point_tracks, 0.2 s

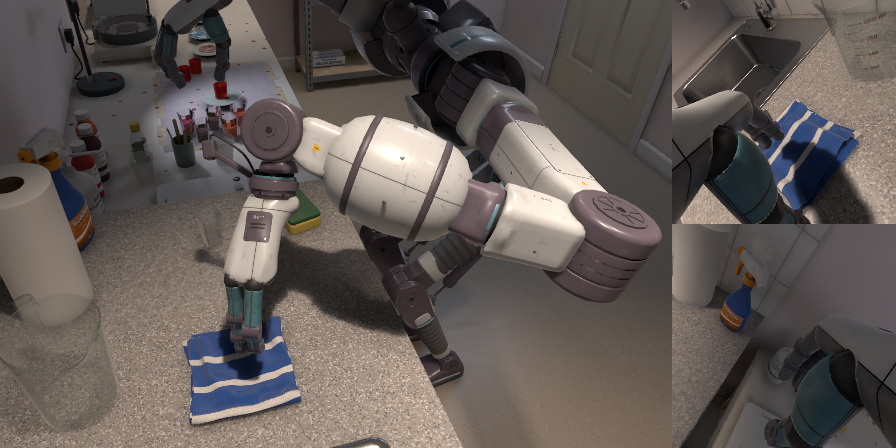R -257 -282 1069, -1 78 63, -96 17 -22, 52, tips 21 22 153, 29 94 155, 6 94 154. L -113 116 822, 0 72 69, 14 -69 71, 102, tips 22 -2 153, 30 -124 155, 6 -124 154. Camera 832, 1 -78 -63
0: (188.4, 8.5, 0.994)
1: (217.5, 71.2, 1.077)
2: (178.7, 75.4, 1.061)
3: (0.021, 0.022, 0.153)
4: (0.029, 0.094, 0.155)
5: (0.006, 0.094, 0.154)
10: (247.6, 245.3, 0.739)
11: (266.0, 271.4, 0.866)
12: (246.2, 338.0, 0.778)
13: (0.022, -0.002, 0.153)
14: (0.030, -0.124, 0.155)
15: (0.006, -0.124, 0.154)

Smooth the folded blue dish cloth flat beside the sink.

0: (188.5, 8.5, 0.994)
1: (217.7, 71.1, 1.077)
2: (178.7, 75.3, 1.061)
3: (0.021, 0.021, 0.154)
4: (0.030, 0.094, 0.154)
10: (249.2, 242.9, 0.737)
11: (268.3, 268.8, 0.864)
12: (247.1, 336.0, 0.777)
13: (0.022, 0.002, 0.153)
14: (0.030, -0.123, 0.155)
